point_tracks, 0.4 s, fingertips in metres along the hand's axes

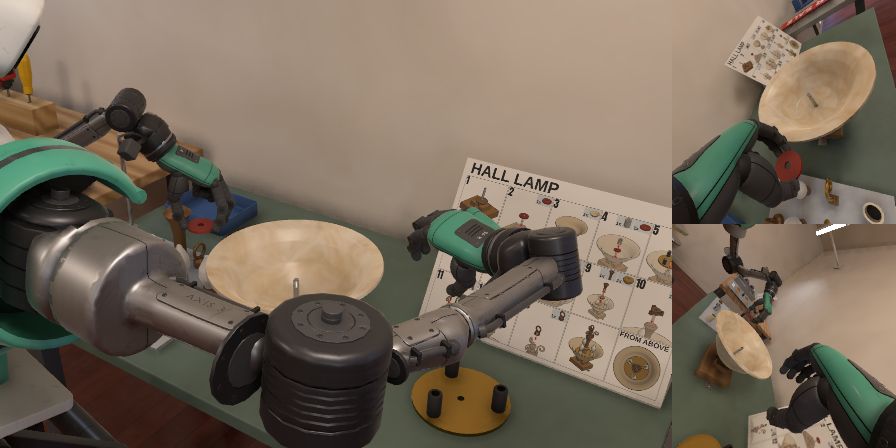R 132 60 971, -11 45 89, -62 -73 29, 50, tips 15 14 125, 21 79 125, 5 79 125, -13 80 121, -27 81 110. L -229 -3 1249, -2 88 48, -100 2 -7, 39, tips 15 -19 124, 24 -73 126, 6 -73 125, -10 -42 56, -22 -41 51. Base. Camera 1504, 1 -88 -47
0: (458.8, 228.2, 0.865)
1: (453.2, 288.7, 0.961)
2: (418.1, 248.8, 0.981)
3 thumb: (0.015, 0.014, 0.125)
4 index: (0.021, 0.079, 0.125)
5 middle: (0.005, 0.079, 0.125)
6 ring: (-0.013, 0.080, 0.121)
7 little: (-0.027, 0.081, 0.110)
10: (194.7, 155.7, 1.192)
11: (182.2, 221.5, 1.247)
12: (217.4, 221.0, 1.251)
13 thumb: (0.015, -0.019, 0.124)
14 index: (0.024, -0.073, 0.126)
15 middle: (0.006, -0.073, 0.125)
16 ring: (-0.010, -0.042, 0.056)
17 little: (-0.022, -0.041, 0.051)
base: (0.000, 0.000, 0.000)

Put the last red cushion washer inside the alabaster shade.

0: (458.6, 228.2, 0.864)
1: (452.9, 288.6, 0.960)
2: (417.8, 248.7, 0.981)
7 little: (-0.027, 0.082, 0.110)
10: (252.4, 165.0, 1.149)
11: (242.1, 232.7, 1.205)
12: (269.1, 232.1, 1.207)
13 thumb: (0.016, -0.033, 0.122)
14 index: (0.023, -0.066, 0.124)
15 middle: (0.006, -0.066, 0.123)
16 ring: (-0.010, -0.042, 0.057)
17 little: (-0.021, -0.040, 0.052)
